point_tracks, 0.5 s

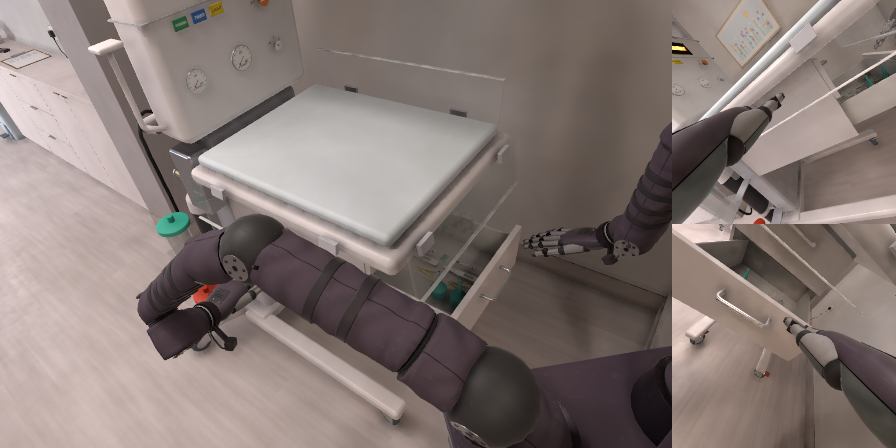R 608 124 1160, 12 74 66, -68 -43 60, 32, tips 61 119 83, 27 160 110, 4 171 117, -18 161 111, -41 136 96. L -192 205 1069, 31 39 87, -32 90 -29, 30, tips 61 -119 83, 27 -157 113, 4 -171 116, -18 -161 111, -41 -134 100. Camera 1628, -13 -75 -65
0: (578.6, 237.2, 1.081)
1: (577.3, 275.2, 1.144)
2: (557.7, 265.5, 1.175)
3: (0.061, 0.119, 0.083)
4: (0.027, 0.160, 0.110)
5: (0.004, 0.171, 0.117)
6: (-0.018, 0.161, 0.111)
7: (-0.041, 0.136, 0.096)
10: (229.4, 295.9, 0.965)
11: (251.3, 318.2, 1.062)
12: (259.1, 298.2, 1.076)
13: (0.061, -0.119, 0.083)
14: (0.027, -0.157, 0.113)
15: (0.004, -0.171, 0.116)
16: (-0.018, -0.161, 0.111)
17: (-0.041, -0.134, 0.100)

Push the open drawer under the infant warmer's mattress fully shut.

0: (569.5, 252.8, 1.113)
1: (566.5, 287.8, 1.182)
2: (547.8, 277.5, 1.211)
4: (0.027, 0.159, 0.111)
10: (233.0, 312.1, 0.999)
11: (256.8, 327.0, 1.101)
12: (263.8, 307.2, 1.110)
13: (0.061, -0.118, 0.083)
14: (0.027, -0.160, 0.110)
15: (0.004, -0.170, 0.117)
17: (-0.041, -0.136, 0.096)
